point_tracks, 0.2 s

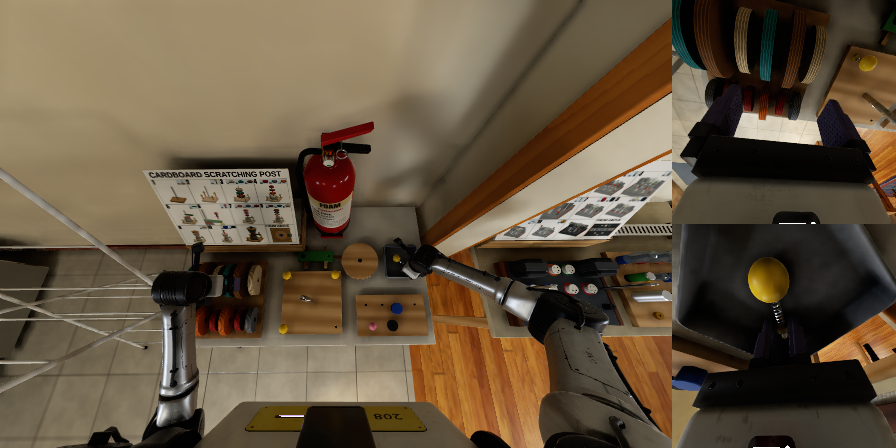R 285 173 879, -1 35 94, 67 -69 27, 14. L -347 179 663, -1 23 97, 100 -1 1, 94. Base. Head 0 69. Camera 873, 0 -36 -93
0: (418.8, 261.2, 0.766)
1: (405.0, 270.4, 0.874)
2: (410.2, 263.9, 0.883)
10: (193.1, 285.4, 0.546)
11: (237.2, 283.4, 0.664)
12: (198.5, 283.9, 0.663)
base: (0.000, 0.000, 0.000)
head: (0.001, 1.201)

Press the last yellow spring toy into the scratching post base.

0: (418.6, 261.4, 0.767)
1: (406.0, 269.2, 0.877)
2: (409.0, 265.4, 0.882)
10: (193.1, 285.5, 0.546)
11: (237.1, 283.4, 0.664)
12: (198.4, 283.9, 0.663)
